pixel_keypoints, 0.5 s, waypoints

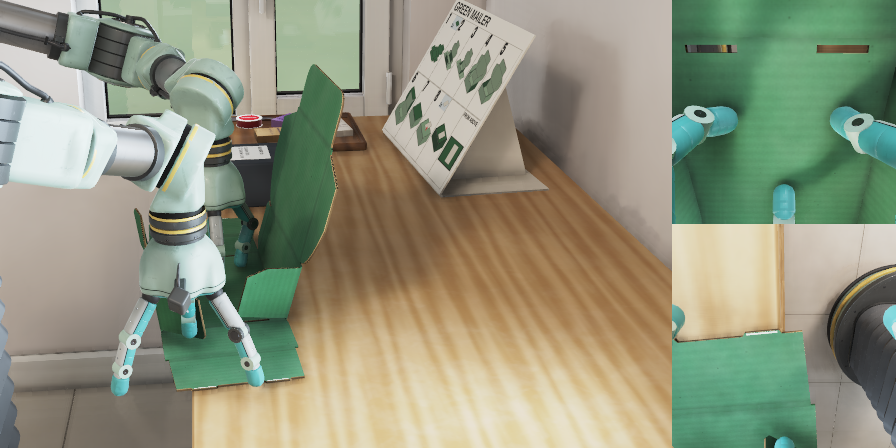R -163 150 1191, 2 93 37, -92 -13 38, 142, tips 0 -82 147, 71 41 147, -70 41 147. L -167 57 1471, 0 94 34, 74 -23 64, 74, tips 0 45 147, 39 -23 147, -39 -23 146. Base. Camera 1355, 0 -94 -34

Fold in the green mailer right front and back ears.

R367531524439693528308664514t500500500i500500500m498499499 L373446503403557502350583504t500500500i498502501m501498501 B500500500
